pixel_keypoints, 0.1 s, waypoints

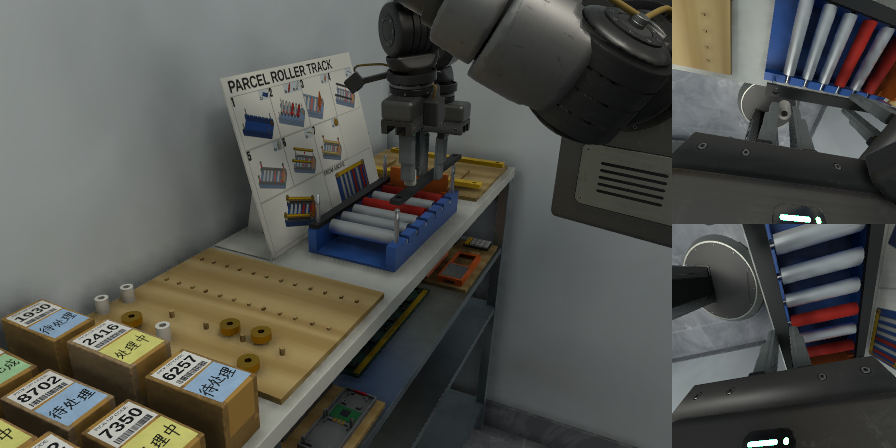R 164 -91 1004, 0 92 38, -87 -18 45, 17. L 114 -82 882, 6 88 46, 48 -43 76, 16. Camera 1247, 0 -92 -38

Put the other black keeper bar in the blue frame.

R597318500601423503585420499 L574302500577414497570424503
